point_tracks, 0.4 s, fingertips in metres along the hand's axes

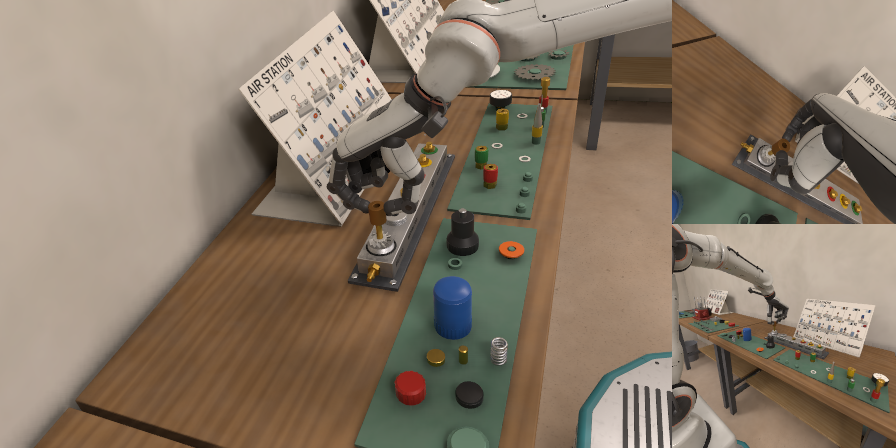R 64 -18 867, 13 80 58, -92 -12 37, 9, tips 25 44 154, 26 85 156, 9 64 89, -14 61 79, -31 60 72. Base. Camera 598, -13 -80 -58
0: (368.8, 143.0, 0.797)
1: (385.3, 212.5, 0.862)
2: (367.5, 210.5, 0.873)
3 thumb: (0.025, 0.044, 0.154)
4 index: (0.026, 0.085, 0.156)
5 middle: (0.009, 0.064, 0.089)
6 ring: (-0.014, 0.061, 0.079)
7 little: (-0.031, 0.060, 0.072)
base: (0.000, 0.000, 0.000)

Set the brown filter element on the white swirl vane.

0: (369.5, 147.8, 0.803)
1: (383.0, 216.2, 0.869)
2: (370.9, 214.7, 0.876)
3 thumb: (0.025, 0.052, 0.151)
4 index: (0.027, 0.076, 0.152)
